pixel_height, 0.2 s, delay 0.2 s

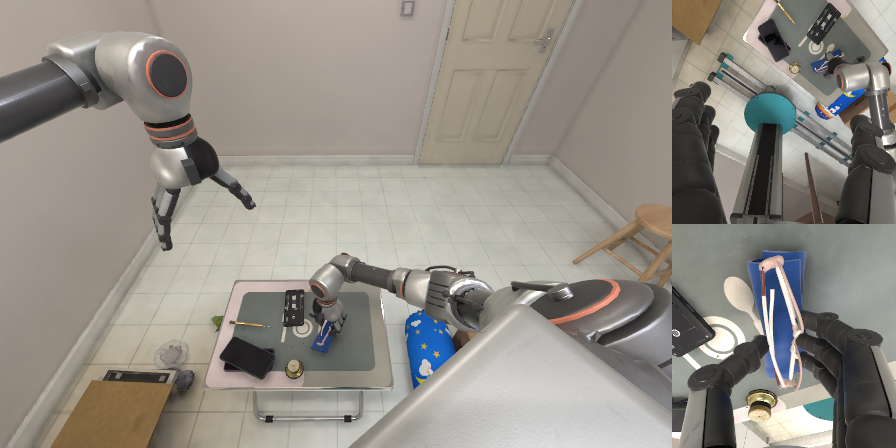R -27 881 462, 0 100 -1, 94 0 -35, 24, tips 0 -23 145, 23 20 147, 0 19 147, -23 18 146. L -225 331 374, 0 100 0, 83 0 56, 126, tips 0 76 145, 23 -74 147, 0 -74 147, -23 -74 147. Base. Head -34 43. Camera 935, 0 68 73, 100 0 0

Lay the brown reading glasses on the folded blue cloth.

R327326035500500500485t500506498i500496499m500497499r500498499 B500500500
